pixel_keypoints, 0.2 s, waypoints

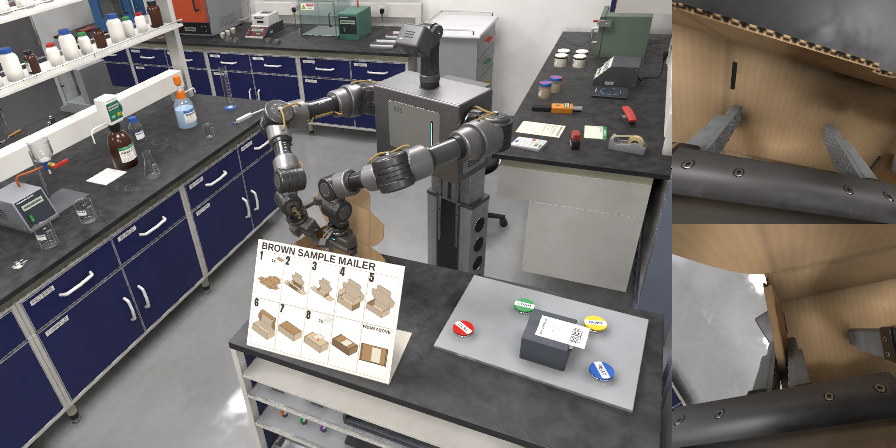R -77 57 1903, 35 62 70, 69 34 -64, 10. L 21 127 1821, 9 84 54, -69 -34 64, 99. Base. Camera 1995, -9 -84 -54

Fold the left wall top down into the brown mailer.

R463495501476522501480525504 L502514502492548503519571500 B500500500
